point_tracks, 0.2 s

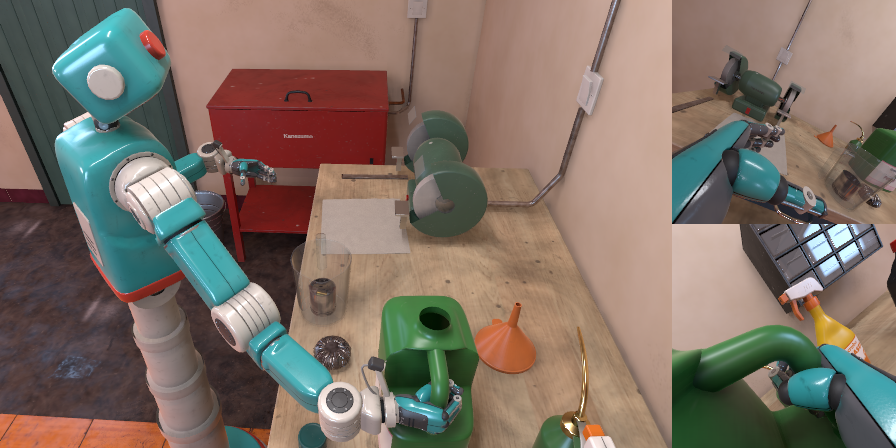R 166 222 648, 78 -39 48, 62 44 -64, 0, tips 22 41 66, 13 24 48, 3 23 48, -6 20 45, -16 23 47. L -186 -108 1142, 42 63 -65, -91 28 -31, 63, tips 10 8 81, 14 -69 82, 3 -70 83, -8 -70 80, -19 -69 68. Camera 1657, -1 -80 -60
0: (393.4, 440.5, 0.590)
1: (451.5, 381.4, 0.654)
2: (463.2, 391.2, 0.641)
3: (0.022, 0.041, 0.066)
4: (0.013, 0.024, 0.048)
5: (0.003, 0.023, 0.048)
6: (-0.006, 0.020, 0.045)
7: (-0.016, 0.023, 0.047)
10: (242.6, 150.8, 1.220)
11: (240.4, 182.0, 1.129)
12: (273.8, 173.4, 1.155)
13: (0.010, 0.008, 0.081)
14: (0.014, -0.069, 0.082)
15: (0.003, -0.070, 0.083)
16: (-0.008, -0.070, 0.080)
17: (-0.019, -0.069, 0.068)

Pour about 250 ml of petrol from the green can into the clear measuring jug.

0: (394.1, 441.3, 0.589)
1: (451.9, 382.4, 0.654)
2: (463.5, 392.3, 0.642)
3: (0.021, 0.045, 0.064)
4: (0.013, 0.030, 0.038)
5: (0.003, 0.028, 0.038)
6: (-0.006, 0.027, 0.034)
7: (-0.014, 0.027, 0.029)
10: (242.5, 150.8, 1.220)
11: (240.3, 182.1, 1.129)
12: (273.7, 173.4, 1.155)
